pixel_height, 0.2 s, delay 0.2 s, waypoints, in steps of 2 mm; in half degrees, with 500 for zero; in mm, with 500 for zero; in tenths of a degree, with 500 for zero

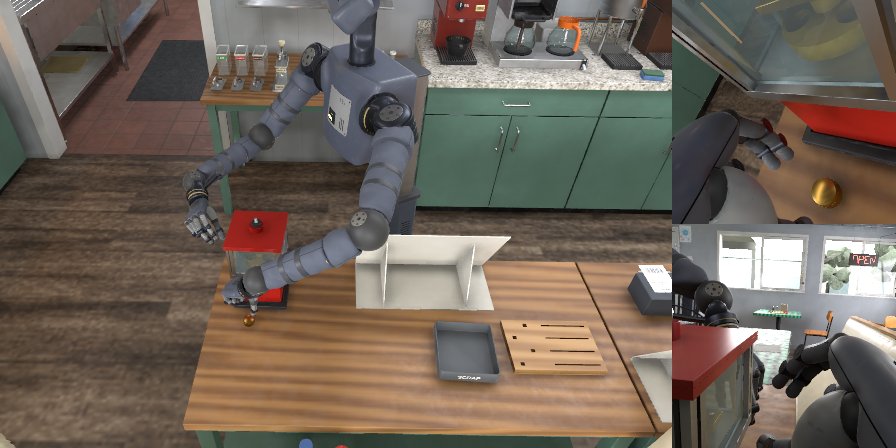R -337 1017 1122, 55 62 -56, -23 -53 -82, 41, tips 15 19 124, 24 75 125, 6 75 125, -10 40 66, -21 39 60. L -244 1131 961, 1 100 0, 70 0 -71, 51, tips 15 -13 125, 23 -80 125, 6 -79 125, -10 -41 66, -22 -39 60. Base. Camera 2000, 1 65 76, 100 -1 0

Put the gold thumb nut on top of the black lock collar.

R216236491500501499501t500500500i500501500m500501500r500500500l500500500 L246311416500500500498t500500499i500502500m500502500r500500499l500500500 B500500499
